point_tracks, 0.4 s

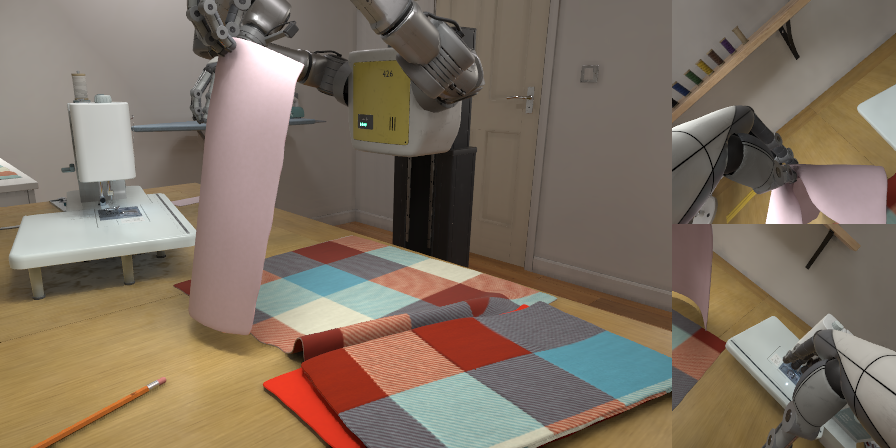R -210 -220 1029, 0 96 26, -77 17 -62, 104, tips 9 -10 133, 25 112 135, 7 113 135, -11 113 131. L -142 -224 634, -2 97 24, 82 -12 56, 0, tips 17 -44 135, 26 -56 136, 7 -54 136, -11 -51 132. Camera 324, 0 -97 -26
0: (227.1, 51.0, 0.998)
1: (257.1, 112.6, 1.068)
2: (202.1, 115.0, 0.991)
3: (0.009, -0.010, 0.133)
4: (0.025, 0.112, 0.135)
5: (0.007, 0.113, 0.135)
6: (-0.011, 0.113, 0.131)
10: (216.7, -64.3, 0.606)
11: (227.7, 43.2, 0.640)
12: (212.5, 42.0, 0.629)
13: (0.017, -0.044, 0.135)
14: (0.026, -0.056, 0.136)
15: (0.007, -0.054, 0.136)
16: (-0.011, -0.051, 0.132)

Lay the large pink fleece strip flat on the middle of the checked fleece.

0: (227.3, 50.9, 0.998)
1: (257.2, 112.6, 1.067)
2: (202.2, 114.9, 0.991)
10: (254.4, -30.0, 0.640)
11: (274.7, 68.8, 0.684)
12: (261.4, 70.4, 0.673)
13: (0.024, -0.089, 0.108)
14: (0.018, -0.029, 0.122)
15: (0.005, -0.040, 0.128)
16: (-0.011, -0.052, 0.132)
